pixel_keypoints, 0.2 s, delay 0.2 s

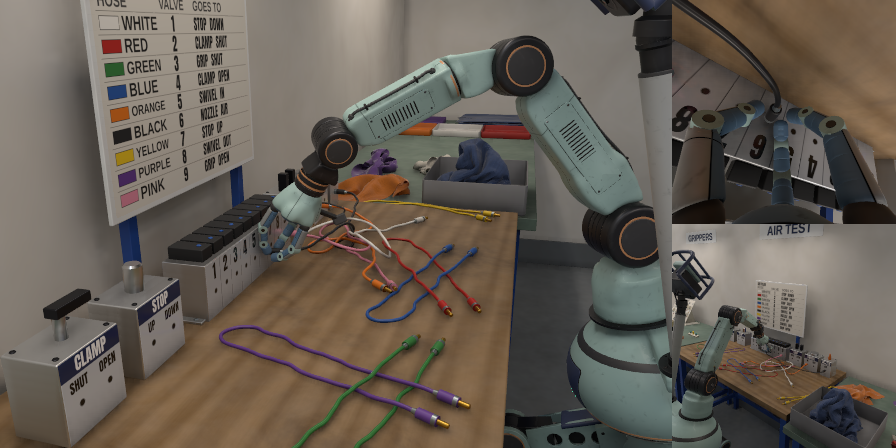R -123 52 1186, -48 79 39, -27 29 -92, 21, tips 0 -34 146, 11 6 147, -9 1 147. Base. Camera 461, -1 -95 -30

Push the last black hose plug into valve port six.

R465466500440535497434543501t500508500i498499500m500504500 B500500500
